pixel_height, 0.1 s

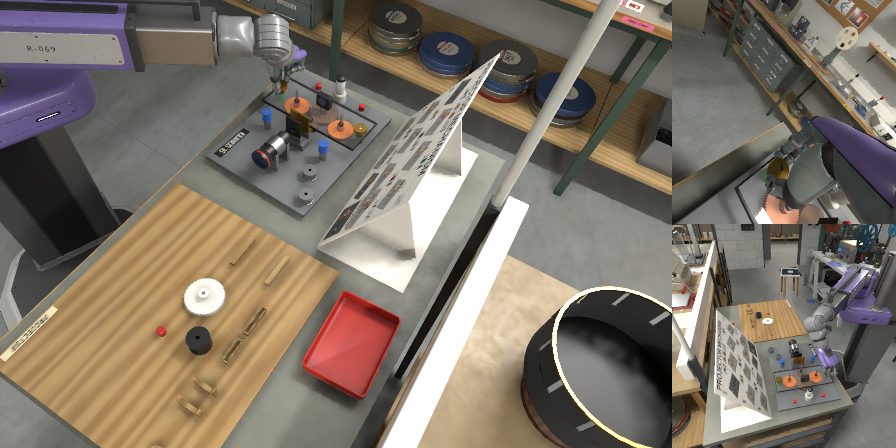R -80 775 915, 0 100 0, 18 0 98, 23, tips 19 27 123, 24 65 123, 6 65 123, -8 30 68, -17 31 61. Base. Camera 842, 5 83 56, 100 -6 0

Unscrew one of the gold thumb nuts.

R280079073499496500485t496505499i500498499m500499500r500500502l500500504
